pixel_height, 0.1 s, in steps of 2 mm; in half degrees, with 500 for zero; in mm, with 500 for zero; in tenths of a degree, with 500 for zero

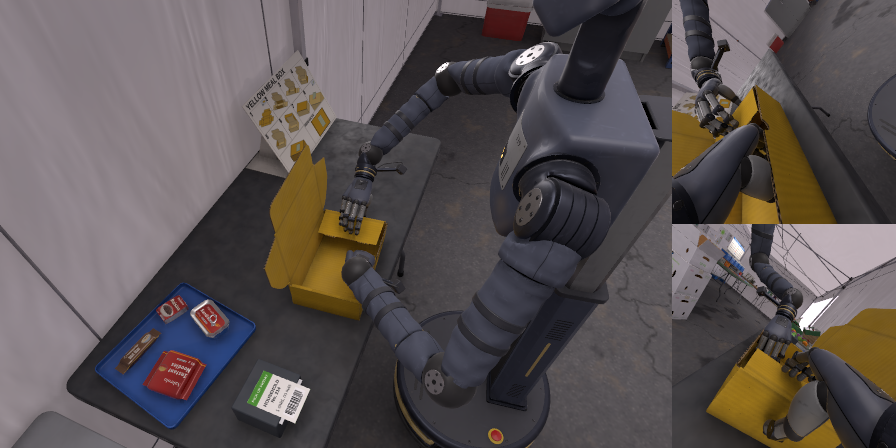R 40 928 848, -15 88 -45, -26 -48 -84, 73, tips 15 3 124, 21 90 125, 4 91 125, -13 91 121, -28 92 108. L 38 980 694, -18 98 11, -31 5 -95, 15, tips 15 -33 124, 22 -63 125, 4 -63 126, -13 -63 121, -28 -65 109. Base. Camera 1759, -2 73 68, 100 3 0

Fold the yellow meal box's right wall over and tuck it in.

R357225415502500499491t500513500i500502501m500499501r500487500l501488501 L358281385500500500506t500506501i500500501m500500500r500500500l500500500 B500500500
